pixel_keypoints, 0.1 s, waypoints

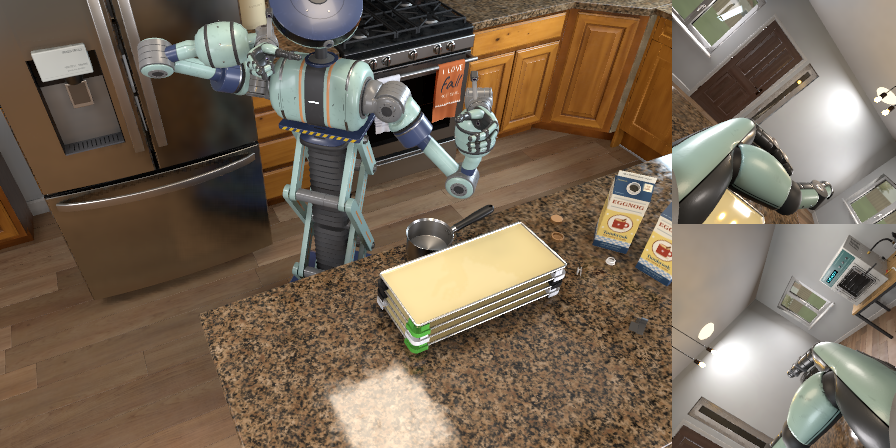R -141 -391 1350, 67 43 -60, -74 46 -49, 72, tips 15 -12 123, 16 105 124, 6 44 75, -10 40 66. L 327 -218 1377, -73 51 -46, -68 -46 57, 30, tips 53 -19 120, 21 -63 125, 4 -64 126, -13 -64 122. Camera 1168, -2 -74 -67

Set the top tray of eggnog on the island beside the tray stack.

R415245499458252500427273498t500500500i501500500m500500500r500499501 L658339500623363500639374500t500500500i500499500m500500500r500500500
